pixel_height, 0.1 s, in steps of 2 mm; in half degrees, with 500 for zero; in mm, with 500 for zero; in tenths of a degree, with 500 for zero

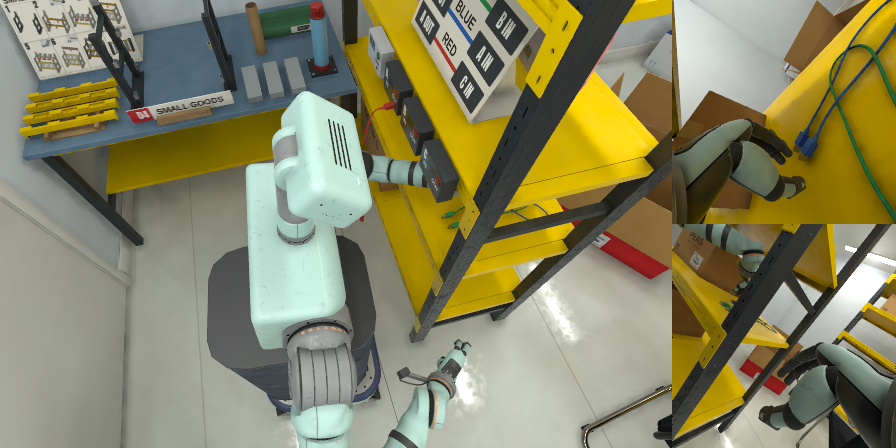R 246 1023 211, 19 89 42, 71 -42 57, 40, tips 13 13 104, 18 65 105, 3 66 106. L 360 1018 736, -7 97 24, -66 13 -74, 26, tips 13 -20 104, 18 -59 105, 4 -59 105. Base. Camera 1829, -4 86 50, 100 5 0

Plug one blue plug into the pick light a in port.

R450351403500500500501t500500500i500500500m500499500 L461182405500500501499t500500500 B500500500
